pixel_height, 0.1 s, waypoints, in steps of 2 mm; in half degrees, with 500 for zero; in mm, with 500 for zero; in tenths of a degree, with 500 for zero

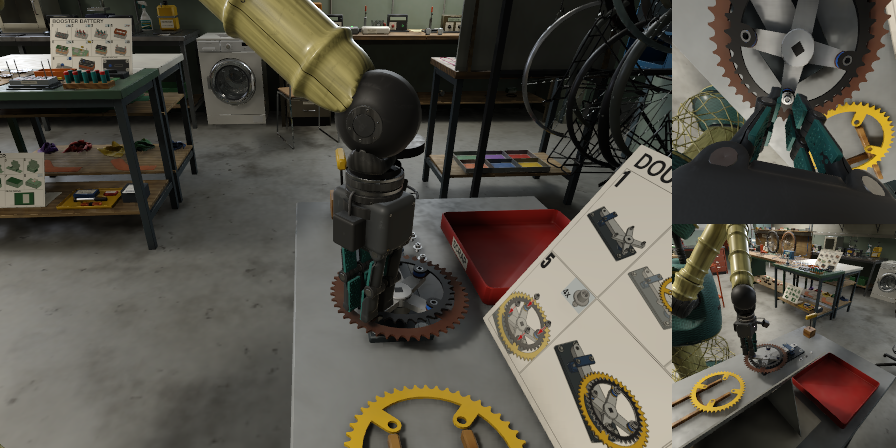R 43 347 437, 0 100 0, 69 0 -72, 17. Base. Camera 1312, 0 48 87, 100 0 0

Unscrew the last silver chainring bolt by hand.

R366294483500530500500 B500500500
